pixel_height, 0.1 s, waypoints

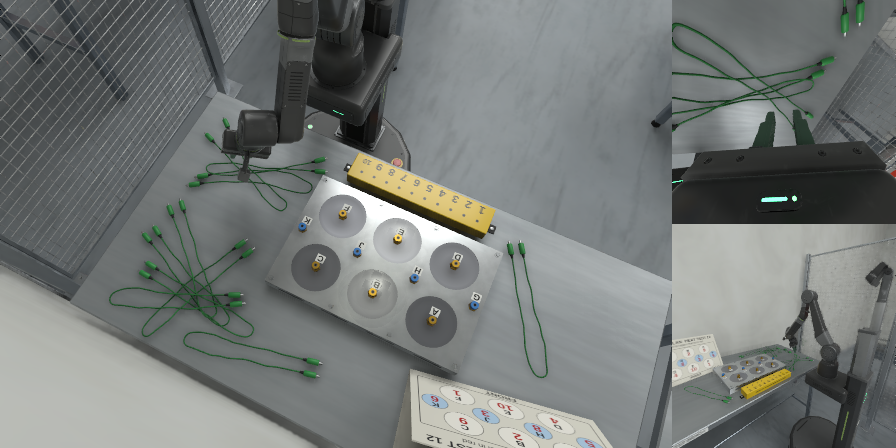R -246 1083 632, -34 91 25, -94 -34 -4, 25. Base. Camera 1195, 0 93 38, 100 0 0

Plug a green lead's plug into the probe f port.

R230145111523476502500 B500500499
